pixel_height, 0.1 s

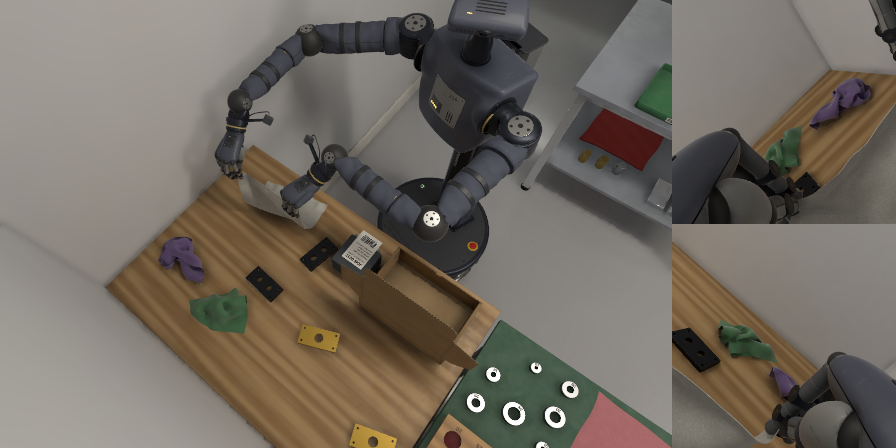R -358 1171 760, 0 97 -25, -38 -24 -89, 0, tips 11 53 122, 21 49 125, 1 51 126, -12 47 122, -27 49 110. L -191 1171 644, -23 97 -9, 82 24 52, 0, tips 16 -49 124, 22 -55 127, 5 -43 123, -13 -47 122, -27 -49 109. Base. Camera 1386, -4 89 44, 100 5 0

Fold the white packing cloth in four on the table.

R236180203501501500500t507523488i498483492m504490495r500500500l500500500 L287211203501500500500t502474487i496523490m500503498r500500500l500500500
